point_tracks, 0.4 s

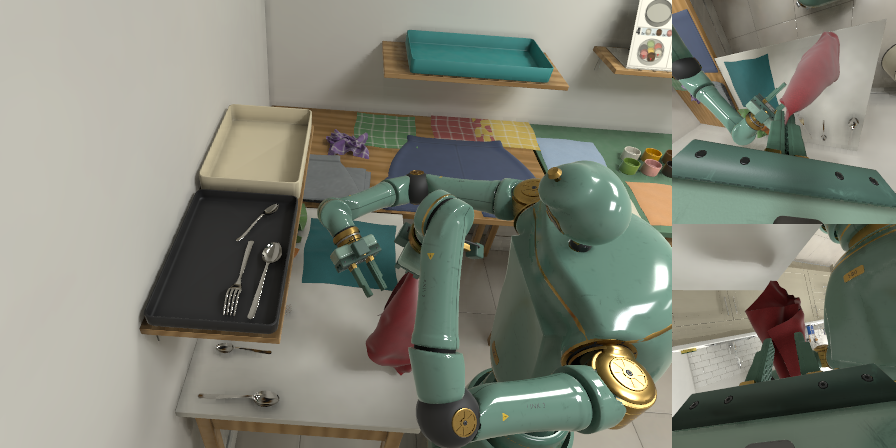R 92 152 1089, 46 85 -26, 85 -34 41, 30. L 139 72 907, -13 38 92, -47 79 -40, 2. Base. Camera 1028, 5 -73 -68
0: (350.0, 243.8, 1.120)
1: (365.4, 291.7, 1.079)
2: (382.5, 283.4, 1.099)
10: (425.1, 238.2, 0.797)
11: (403.7, 264.1, 0.902)
12: (408.2, 255.0, 0.911)
base: (0.000, 0.000, 0.000)

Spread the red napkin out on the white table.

0: (350.0, 243.6, 1.120)
1: (365.4, 291.6, 1.078)
2: (382.5, 283.2, 1.099)
10: (420.4, 235.4, 0.795)
11: (397.4, 264.3, 0.897)
12: (404.7, 256.8, 0.907)
